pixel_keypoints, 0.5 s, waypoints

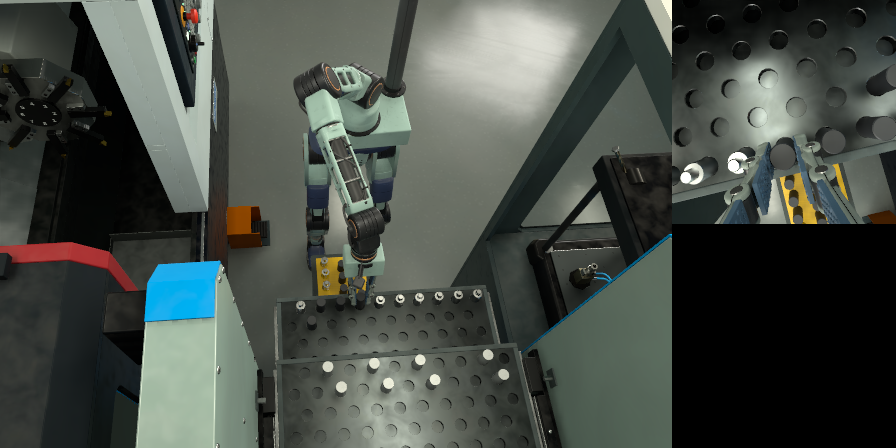R 65 191 1473, -1 68 73, -100 6 -7, 24. Base. Camera 1723, 4 -47 -88

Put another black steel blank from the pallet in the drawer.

R526564502530606502517608502 B500500500
